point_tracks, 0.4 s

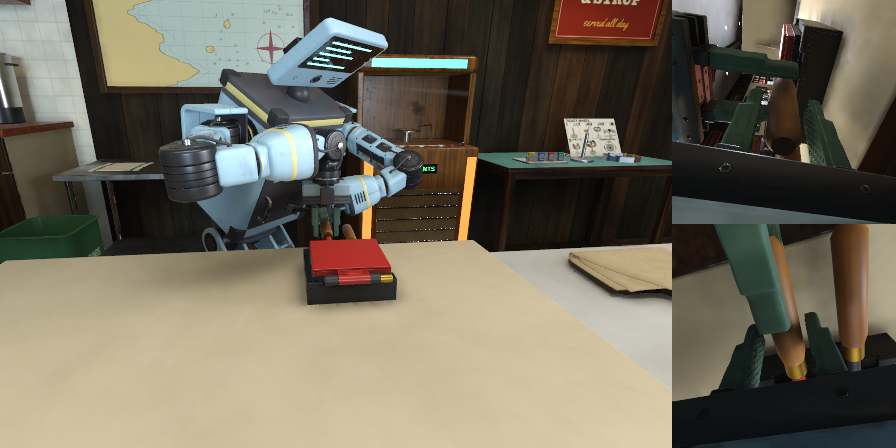R -25 17 920, -1 95 31, 99 -2 10, 38. L -27 10 949, 11 32 -94, 8 94 33, 38. Base. Camera 373, 0 -95 -32
0: (325.0, 181.5, 0.882)
1: (313.0, 230.1, 0.917)
2: (336.6, 229.6, 0.923)
10: (320.7, 212.9, 1.062)
11: (325.1, 237.6, 0.959)
12: (323.1, 215.9, 0.940)
base: (0.000, 0.000, 0.000)

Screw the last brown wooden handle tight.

0: (325.1, 181.5, 0.882)
1: (313.1, 230.1, 0.917)
2: (336.6, 229.6, 0.923)
10: (320.9, 213.0, 1.063)
11: (318.0, 236.1, 0.956)
12: (330.6, 217.4, 0.943)
